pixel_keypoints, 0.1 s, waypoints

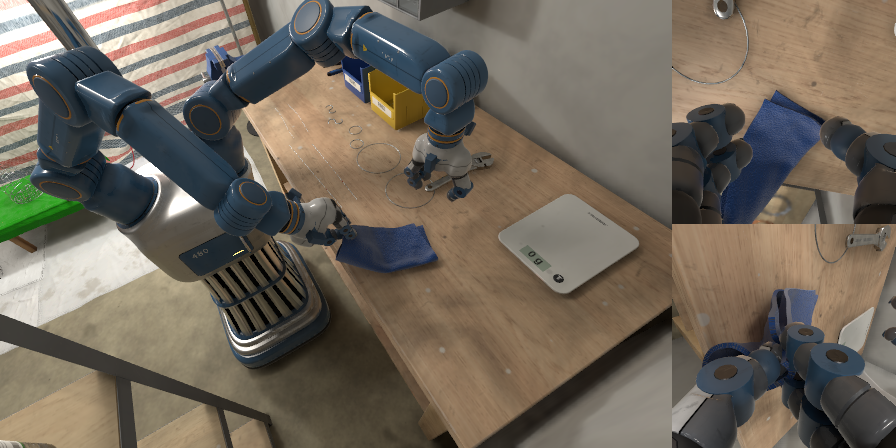R 13 11 652, 74 17 65, 57 -68 -47, 0, tips 0 -8 116, 17 6 119, -17 7 119. L 204 -81 649, 14 59 80, 71 50 -49, 50, tips 0 37 116, 15 -35 117, -15 -35 117. Camera 642, -14 -59 -80

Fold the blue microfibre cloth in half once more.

R464449431508484444515474444t500514489i499491494m502490494 L607368500616451498584427502t500500500i500500500m500500500
